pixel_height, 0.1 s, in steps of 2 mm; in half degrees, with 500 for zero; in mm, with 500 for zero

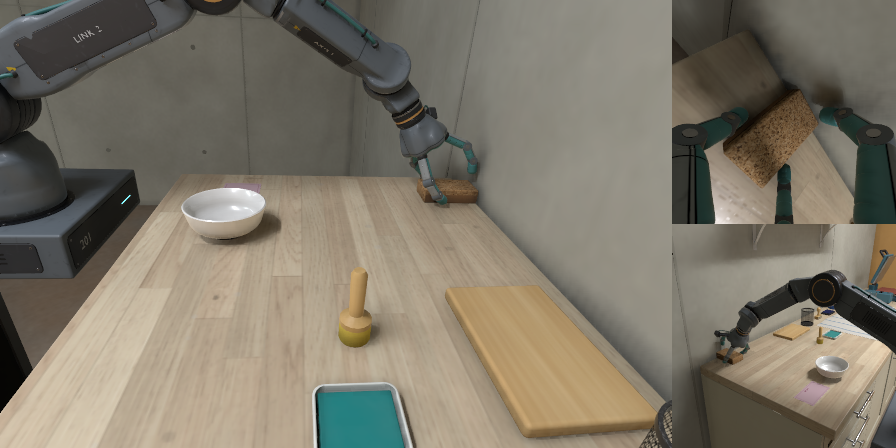R 240 280 755, 59 81 2, 44 -29 -85, 91, tips 0 -53 147, 46 26 147, -46 27 147. Camera 1226, 2 46 89, 100 -5 0

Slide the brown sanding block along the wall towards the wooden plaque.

R446181472500500500482t500512500i490494500m510494500
